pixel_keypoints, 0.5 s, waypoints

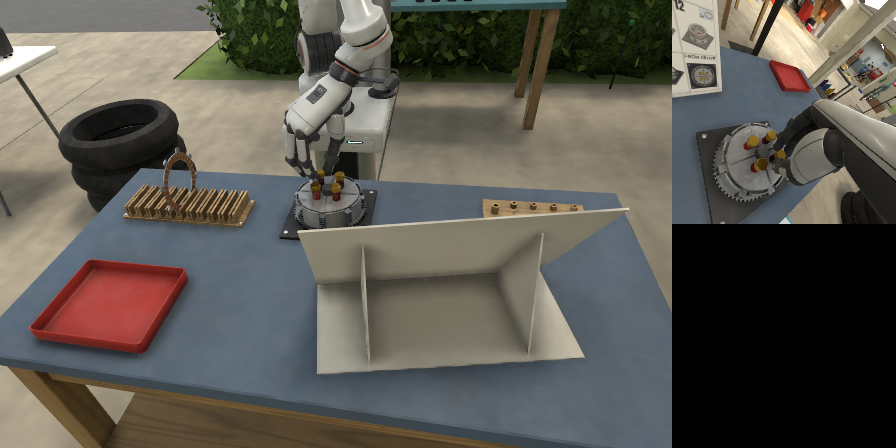R -35 -117 979, 4 75 66, -87 35 -34, 11, tips 21 50 176, 34 82 178, 9 82 177, -14 61 79, -31 59 72. Base. Camera 636, -7 -77 -64

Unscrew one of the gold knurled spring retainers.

R479343503484415502481422499t501513496i498494498m500496498r500501500l501500500 B500501500
